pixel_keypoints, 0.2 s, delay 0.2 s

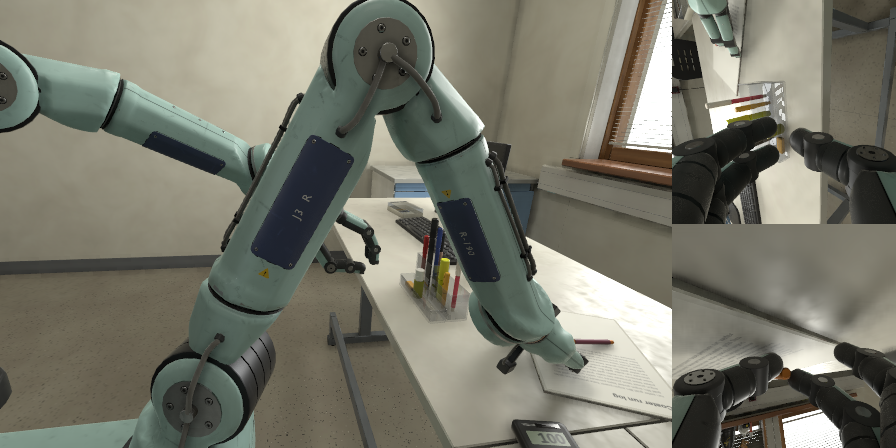R 404 225 651, 62 40 68, -49 -47 73, 27, tips 0 -12 176, 15 59 181, -15 15 177. L 56 75 727, 71 62 34, -68 72 10, 10, tips 0 17 177, 15 -16 178, -15 -16 178. Camera 426, 3 -95 -30

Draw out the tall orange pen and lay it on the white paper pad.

R698661502721688510705670493t500504498i500500500m500495498 L485499500520561501532543500t500500500i500499500m500499500
